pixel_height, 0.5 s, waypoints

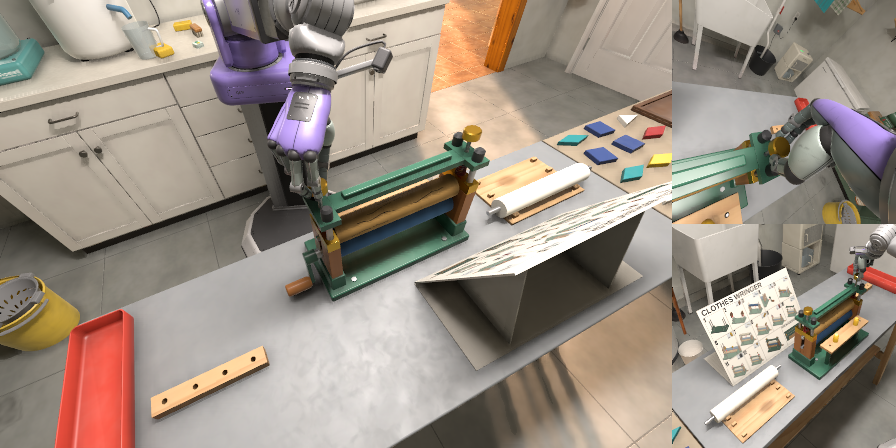R -52 312 349, -1 100 0, -34 0 -94, 24, tips 15 27 121, 23 66 123, 6 67 122, -8 29 64, -17 31 56. Base. Camera 586, -6 76 65, 100 7 0

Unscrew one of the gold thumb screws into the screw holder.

R316182275500454500484t501525490i498486496m500489496r500499499l500500501 B500500500
